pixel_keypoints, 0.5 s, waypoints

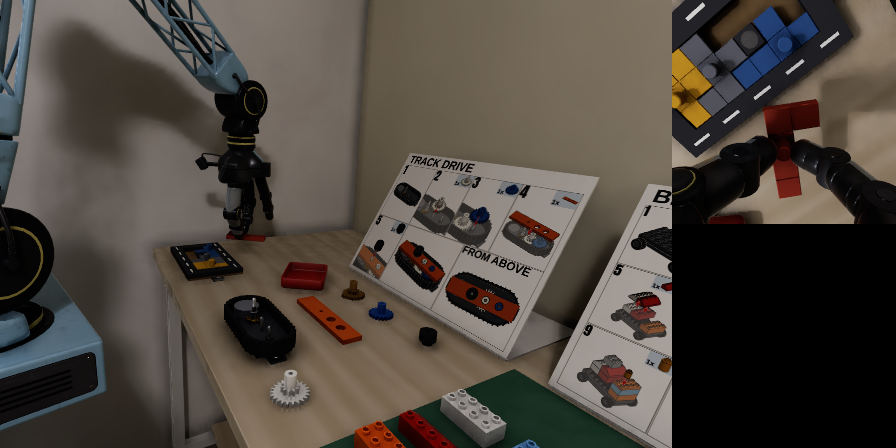R -216 4 927, -7 95 30, 17 -29 94, 9, tips 0 -17 176, 30 105 171, 0 15 179, -30 106 171. Camera 316, 6 -97 -24

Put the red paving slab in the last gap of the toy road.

R374424487374504493382501479t500504499i500500500m500493498r500500500
